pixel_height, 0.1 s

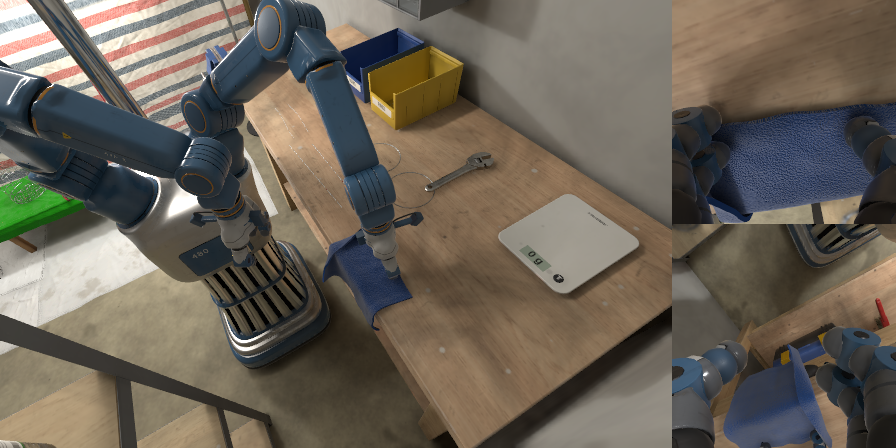R -254 536 369, 0 100 0, 8 0 100, 50, tips 0 -37 116, 16 35 118, -15 35 117. L 17 617 374, 8 100 5, 26 3 -97, 83, tips 0 53 116, 15 -52 118, -16 -52 117. Camera 642, -12 80 59, 99 14 0

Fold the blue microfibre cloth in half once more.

R252242105500500500501t500500500i500500500m500500500 L391247021501505500499t500499500i500500500m501500500
